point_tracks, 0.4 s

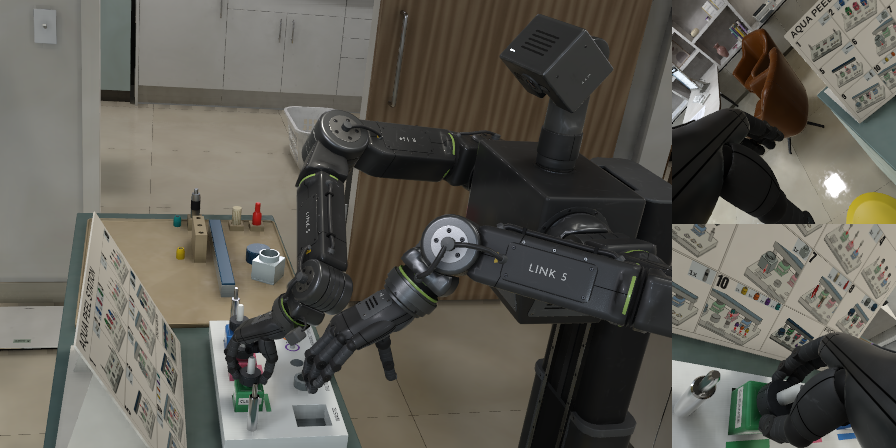R -134 236 1305, -11 91 39, -94 -23 26, 30, tips 13 18 104, 21 60 105, 5 62 105, -8 34 47, -19 34 43. L 18 179 985, -11 91 39, 97 1 24, 81, tips 13 10 103, 18 -89 104, 3 -90 105, -11 -90 102, -24 -88 86. Base. Camera 836, 11 -91 -39
0: (255.2, 306.2, 1.258)
1: (264.2, 377.4, 1.298)
2: (235.2, 368.6, 1.312)
3: (0.013, 0.018, 0.104)
4: (0.021, 0.060, 0.105)
5: (0.005, 0.062, 0.105)
6: (-0.008, 0.034, 0.047)
7: (-0.019, 0.034, 0.043)
10: (362.1, 284.1, 0.938)
11: (390.4, 372.1, 0.997)
12: (308.5, 374.8, 0.973)
13: (0.013, 0.010, 0.103)
14: (0.018, -0.089, 0.104)
15: (0.003, -0.090, 0.105)
16: (-0.011, -0.090, 0.102)
17: (-0.024, -0.088, 0.086)
base: (0.000, 0.000, 0.000)

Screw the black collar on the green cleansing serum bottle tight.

0: (255.0, 306.6, 1.258)
1: (268.0, 369.0, 1.322)
2: (230.5, 377.5, 1.289)
3: (0.013, 0.011, 0.104)
4: (0.020, 0.068, 0.105)
5: (0.005, 0.068, 0.105)
6: (-0.008, 0.035, 0.052)
7: (-0.018, 0.033, 0.047)
10: (362.1, 284.2, 0.938)
11: (390.4, 372.2, 0.997)
12: (308.5, 374.9, 0.973)
